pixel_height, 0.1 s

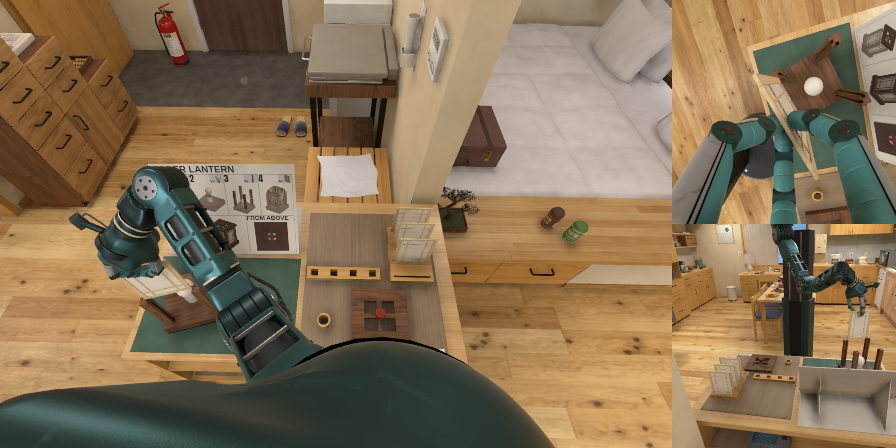R -400 608 298, -31 95 1, 69 22 69, 1, tips 0 -7 151, 11 6 152, -6 3 151. Base. Camera 946, 0 83 56, 100 0 0

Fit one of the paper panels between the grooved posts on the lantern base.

R140270334500500500499t500509496i487492492m511494493 B500500500
